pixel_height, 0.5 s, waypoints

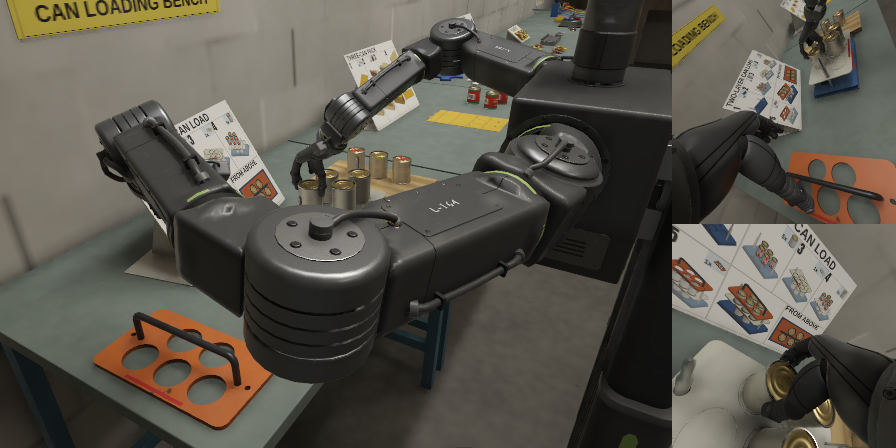R -60 449 974, 0 100 0, -77 0 64, 52, tips 13 6 104, 20 70 105, 5 70 105, -8 35 47, -18 35 43. L -213 346 586, 0 100 0, 21 0 -98, 81, tips 13 10 103, 18 -89 104, 3 -90 105, -11 -90 102, -24 -88 86. Base. Camera 587, 0 49 87, 100 1 0

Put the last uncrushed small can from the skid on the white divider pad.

R309187139500500500512t500495500i500507500m500507500r500500504l500498504 L184237241500500500500 B500500500
